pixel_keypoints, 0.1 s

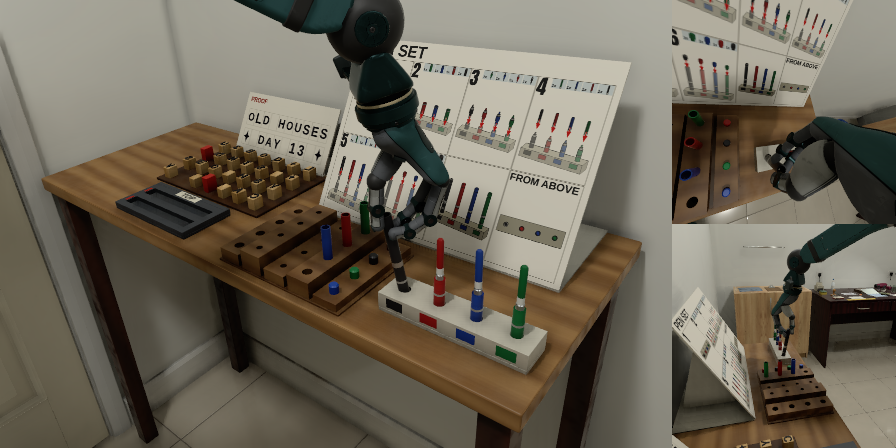R 62 0 675, -34 82 46, 94 27 22, 6, tips 13 35 122, 25 58 125, 5 55 124. Camera 1257, -7 -87 -48

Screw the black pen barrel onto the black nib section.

R594374490542499502558507498t504511496i497492497m500496499
